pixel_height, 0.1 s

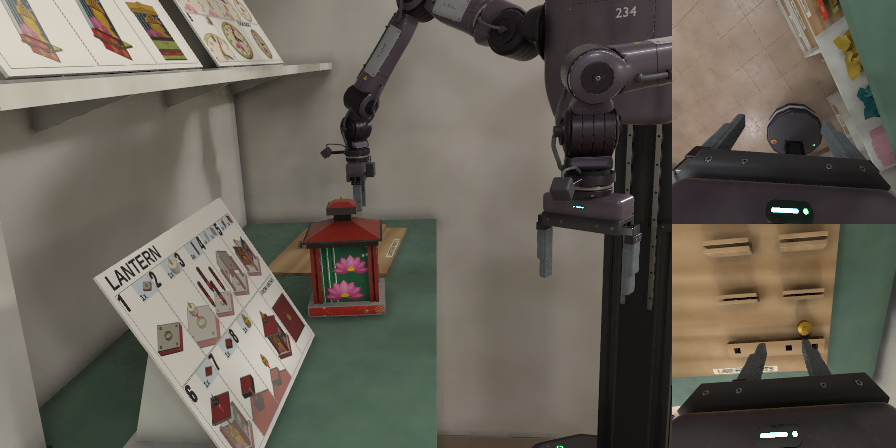R 41 378 1690, 0 100 0, 20 0 98, 50. L 335 319 860, 0 100 0, -68 0 73, 110. Base. Camera 479, -2 25 97, 100 7 0

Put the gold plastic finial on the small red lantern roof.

R361206086500501500500 L584275160 B500500500
